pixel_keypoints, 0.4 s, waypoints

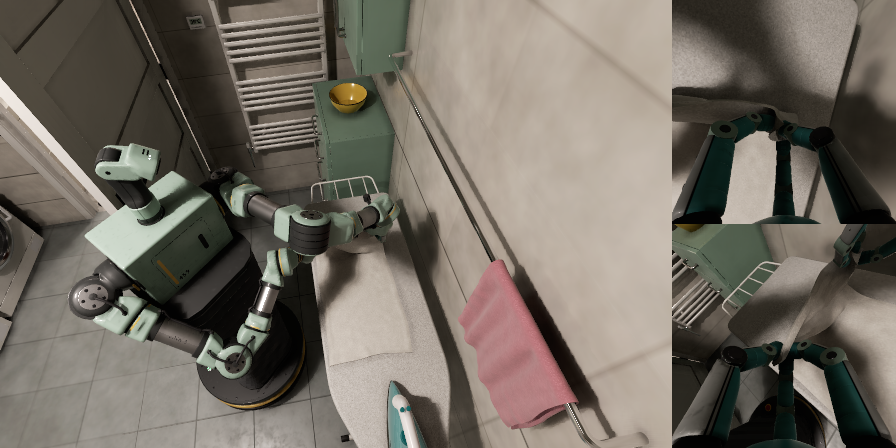R -59 57 1183, 42 -23 88, 37 93 7, 0, tips 0 -8 144, 6 5 142, -6 6 143. L 140 21 1224, 1 25 97, 58 -79 20, 9, tips 0 -1 144, 14 -11 144, -14 -9 144. Camera 2005, -4 -60 -80

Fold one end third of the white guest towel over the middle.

R469565489483538490486553494t500520488i478486481m522484481 L544533487543521488537534494t500480484i476517483m527517480
